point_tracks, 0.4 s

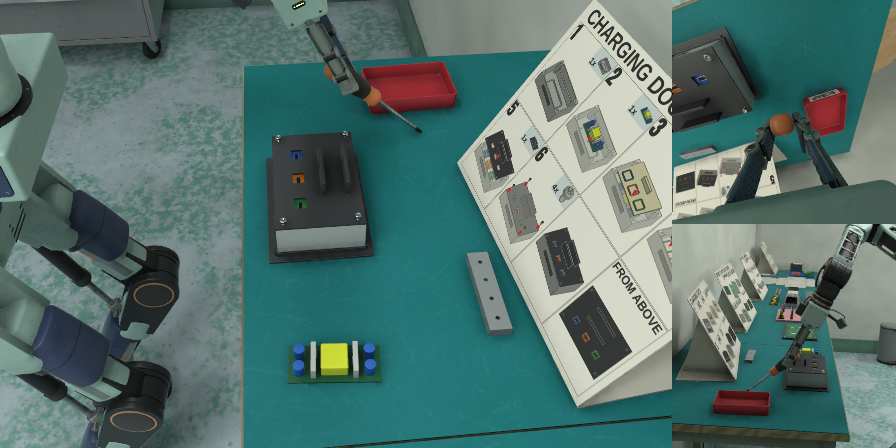R 13 -228 977, 42 60 68, -7 -73 68, 32. Base. Camera 687, 0 -68 -74
0: (307.5, 6.1, 0.896)
1: (345.0, 81.7, 0.960)
2: (342.2, 62.2, 0.995)
base: (0.000, 0.000, 0.000)

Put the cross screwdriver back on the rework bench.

0: (296.9, 43.1, 0.936)
1: (323.0, 110.7, 1.014)
2: (322.3, 102.9, 1.028)
